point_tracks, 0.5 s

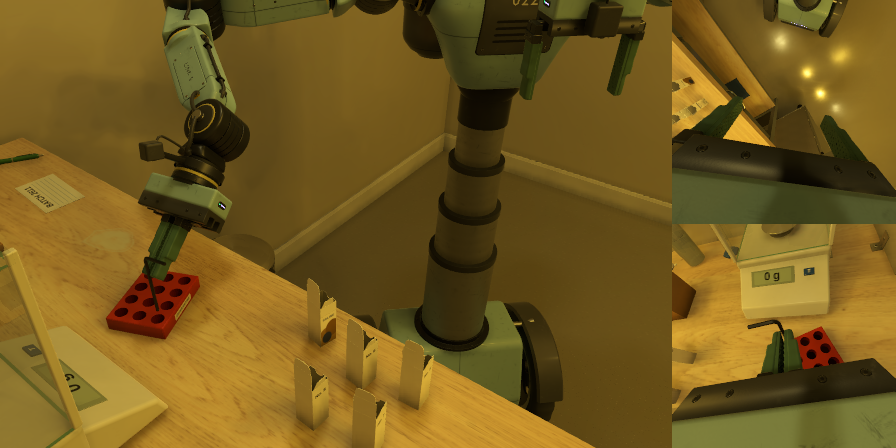R -239 59 794, -35 91 -22, -89 -24 39, 3. L 306 -179 777, 0 82 57, 99 -7 10, 110. Camera 604, 0 -82 -57
0: (191.3, 186.4, 0.821)
1: (161.9, 270.1, 0.790)
2: (148.3, 265.3, 0.799)
10: (593.7, -11.2, 0.709)
11: (618.2, 83.2, 0.784)
12: (522.6, 87.6, 0.771)

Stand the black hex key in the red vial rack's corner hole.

0: (191.6, 190.8, 0.826)
1: (161.8, 273.8, 0.794)
2: (149.9, 269.7, 0.802)
10: (593.8, -11.0, 0.709)
11: (618.2, 83.3, 0.784)
12: (522.6, 87.7, 0.771)
